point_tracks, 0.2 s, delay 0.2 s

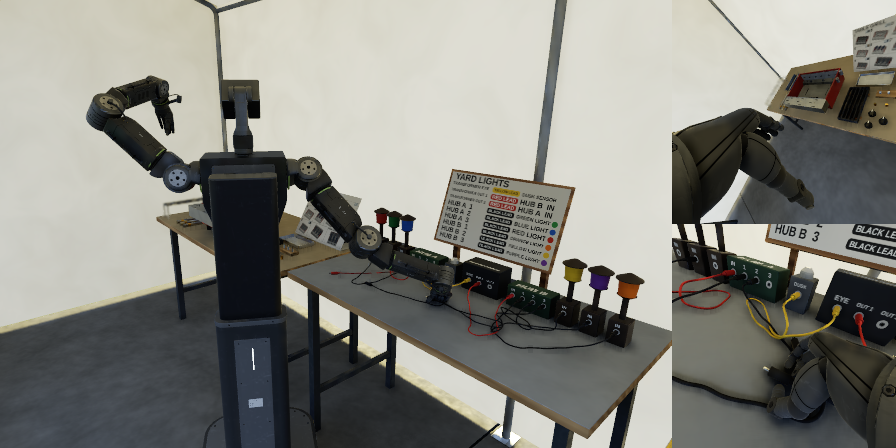R 359 287 1692, -35 75 56, 69 -20 70, 15, tips 14 20 91, 14 59 91, 5 36 62, -8 33 56, -17 33 50. L -674 -372 1824, 0 96 28, 17 28 -95, 81, tips 13 10 103, 18 -89 104, 3 -90 105, -11 -90 102, -24 -88 86. Base. Camera 1570, 0 -96 -28
0: (446.0, 277.6, 1.625)
1: (427.9, 300.9, 1.680)
2: (433.0, 297.9, 1.704)
3: (0.014, 0.020, 0.091)
4: (0.014, 0.059, 0.091)
5: (0.005, 0.036, 0.062)
6: (-0.008, 0.033, 0.056)
7: (-0.017, 0.033, 0.050)
10: (165.5, 100.5, 1.790)
11: (166.3, 132.3, 1.776)
12: (170.9, 130.2, 1.872)
13: (0.013, 0.010, 0.103)
14: (0.018, -0.089, 0.104)
15: (0.003, -0.090, 0.105)
16: (-0.011, -0.090, 0.102)
17: (-0.024, -0.088, 0.086)
base: (0.000, 0.000, 0.000)

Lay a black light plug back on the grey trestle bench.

0: (446.1, 277.9, 1.625)
1: (428.5, 300.8, 1.683)
2: (432.4, 298.5, 1.701)
3: (0.015, 0.025, 0.091)
4: (0.015, 0.052, 0.091)
5: (0.005, 0.037, 0.062)
